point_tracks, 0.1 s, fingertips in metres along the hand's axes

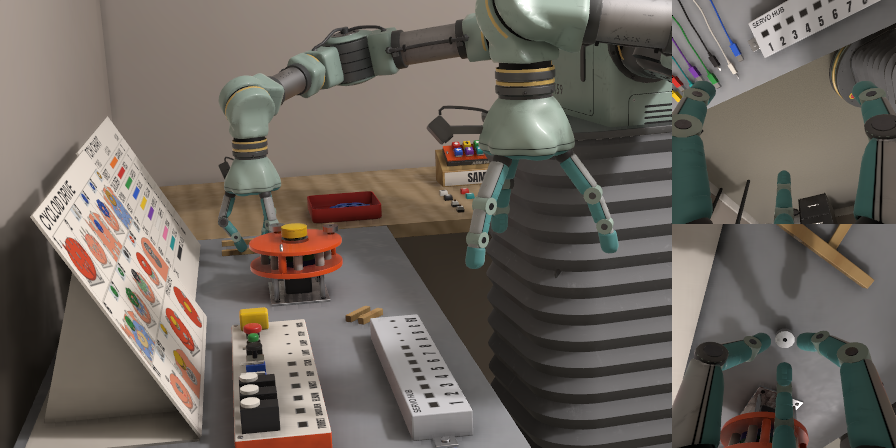R -135 32 1823, 5 97 23, 99 -7 8, 32, tips 0 -25 147, 21 12 146, -21 12 146. L 199 15 1112, 6 97 24, -21 -22 95, 142, tips 0 82 147, 71 -41 147, -71 -41 147. Base. Camera 494, -6 -97 -23
0: (250.8, 172.6, 1.795)
1: (240.5, 242.8, 1.821)
2: (271.3, 240.4, 1.826)
3 thumb: (0.000, -0.025, 0.147)
4 index: (0.021, 0.012, 0.146)
5 middle: (-0.021, 0.012, 0.146)
10: (524.7, 123.0, 1.084)
11: (498.9, 220.5, 1.189)
12: (558.1, 256.8, 1.035)
13 thumb: (0.000, 0.082, 0.147)
14 index: (0.071, -0.041, 0.147)
15 middle: (-0.071, -0.041, 0.147)
base: (0.000, 0.000, 0.000)

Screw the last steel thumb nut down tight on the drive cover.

0: (252.4, 182.6, 1.801)
1: (242.1, 252.5, 1.827)
2: (272.8, 250.1, 1.831)
5 middle: (-0.021, 0.013, 0.147)
10: (524.4, 123.0, 1.084)
11: (498.8, 220.5, 1.190)
12: (557.9, 256.7, 1.035)
